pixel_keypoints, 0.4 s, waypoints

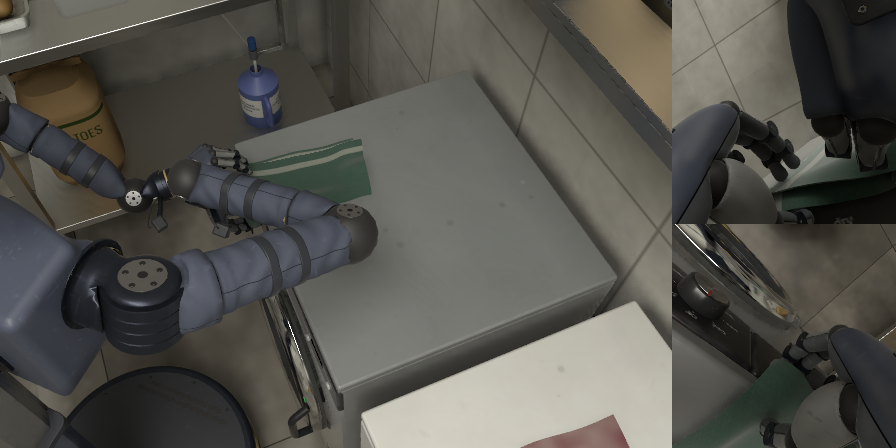R -159 -29 1373, 72 -14 68, -49 60 64, 43, tips 15 25 124, 24 87 125, 6 78 126, -10 40 66, -21 39 60. L -195 -104 1423, 83 9 55, -44 72 54, 32, tips 15 -11 124, 23 -61 125, 7 -57 125, -10 -41 66, -21 -40 59. Camera 1136, -2 -55 -84

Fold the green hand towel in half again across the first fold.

R370488498425464499414489496t500504500i500500500m500500500r500500499l501500499 L352411499402435498410411501t500500500i500507500m500508500r500500500l500500500
